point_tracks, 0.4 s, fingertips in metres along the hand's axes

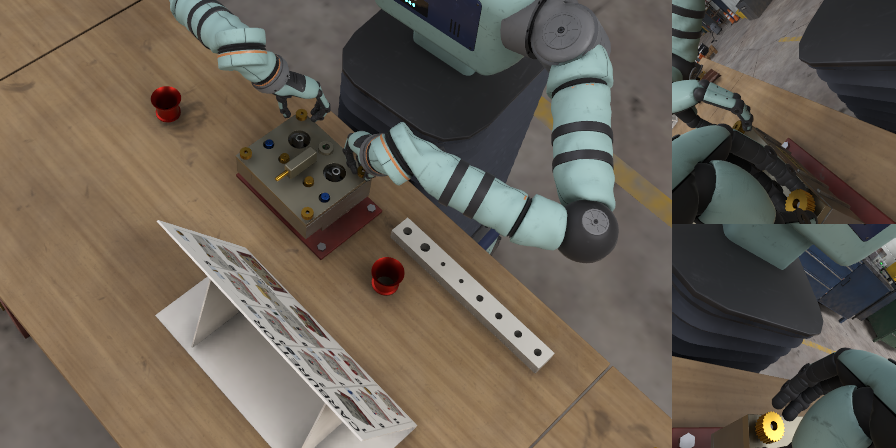R -61 -193 1525, -6 50 86, 100 -1 8, 33, tips 13 16 105, 17 63 105, 4 62 105. L 43 -91 1474, -6 51 86, 52 75 -40, 10, tips 15 -25 104, 20 -50 105, 3 -45 105. Base. Camera 2143, 6 -50 -86
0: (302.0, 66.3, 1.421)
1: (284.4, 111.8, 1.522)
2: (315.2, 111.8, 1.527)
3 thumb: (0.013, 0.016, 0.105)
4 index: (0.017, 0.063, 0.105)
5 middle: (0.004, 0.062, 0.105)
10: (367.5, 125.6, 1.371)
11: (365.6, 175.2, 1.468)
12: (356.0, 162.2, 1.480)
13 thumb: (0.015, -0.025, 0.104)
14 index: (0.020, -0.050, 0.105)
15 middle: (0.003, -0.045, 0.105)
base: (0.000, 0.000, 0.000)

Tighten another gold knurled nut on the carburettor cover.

0: (302.2, 66.1, 1.421)
1: (284.6, 111.5, 1.522)
2: (315.3, 111.6, 1.527)
3 thumb: (0.014, 0.017, 0.105)
4 index: (0.018, 0.063, 0.105)
5 middle: (0.004, 0.063, 0.105)
10: (368.1, 125.2, 1.372)
11: (364.2, 172.7, 1.471)
12: (358.5, 163.8, 1.479)
13 thumb: (0.014, -0.047, 0.096)
14 index: (0.017, -0.033, 0.098)
15 middle: (0.004, -0.043, 0.104)
